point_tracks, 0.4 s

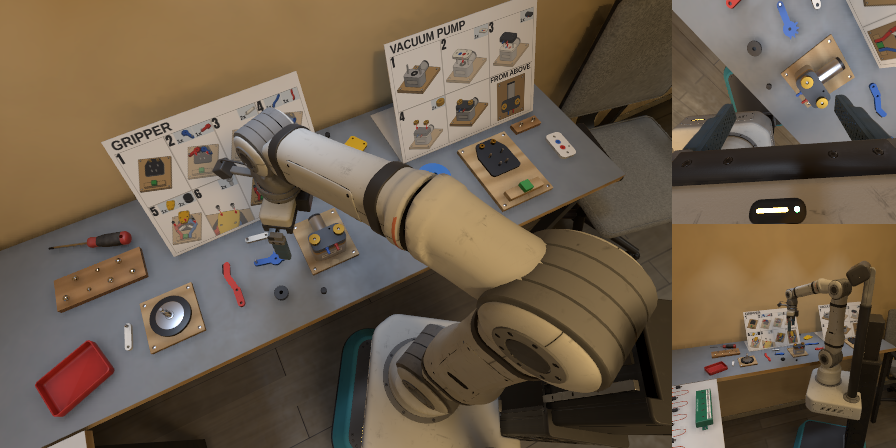R -80 -1 702, 3 47 88, 14 -88 46, 110. Base. Camera 1651, -3 -47 -88
0: (280.0, 185.9, 0.596)
1: (283.1, 255.7, 0.672)
2: (297.1, 192.4, 0.731)
base: (0.000, 0.000, 0.000)

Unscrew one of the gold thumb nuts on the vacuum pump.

0: (293.3, 187.2, 0.620)
1: (290.3, 243.0, 0.707)
2: (312.0, 203.1, 0.745)
base: (-0.001, 0.000, 0.000)
